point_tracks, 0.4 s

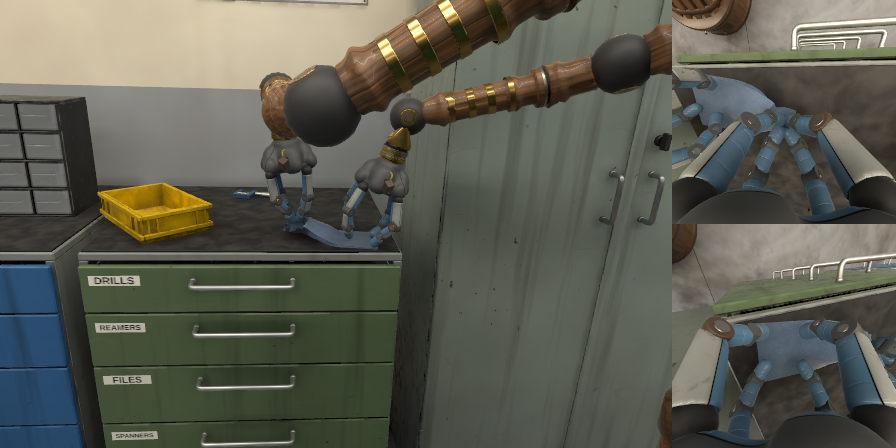R 63 18 1109, -33 89 31, -63 -45 63, 65, tips 0 -42 179, 43 0 179, 0 43 179, -42 0 179. L -94 -24 1116, 11 94 32, -68 31 -67, 5, tips 0 13 180, 13 2 180, -2 -11 181, -13 -2 180. Camera 1344, 3 -95 -31
0: (380.4, 183.8, 1.072)
1: (374.4, 239.1, 1.082)
2: (350.0, 222.2, 1.135)
3: (0.000, -0.042, 0.179)
4: (0.043, 0.000, 0.179)
5: (0.000, 0.043, 0.179)
6: (-0.042, 0.000, 0.179)
10: (287.9, 163.5, 1.078)
11: (291.3, 214.6, 1.108)
12: (299.0, 211.6, 1.124)
13: (0.000, 0.013, 0.180)
14: (0.013, 0.002, 0.180)
15: (-0.002, -0.011, 0.181)
16: (-0.013, -0.002, 0.180)

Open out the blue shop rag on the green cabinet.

0: (381.1, 184.0, 1.073)
1: (374.1, 238.6, 1.085)
2: (351.4, 222.9, 1.135)
3: (0.000, -0.037, 0.179)
4: (0.037, 0.000, 0.179)
5: (0.000, 0.038, 0.179)
6: (-0.037, 0.000, 0.179)
10: (287.9, 163.5, 1.078)
11: (292.1, 214.3, 1.109)
12: (298.3, 211.9, 1.123)
13: (0.000, 0.000, 0.172)
14: (-0.005, 0.000, 0.169)
15: (0.000, 0.009, 0.168)
16: (0.005, 0.000, 0.169)
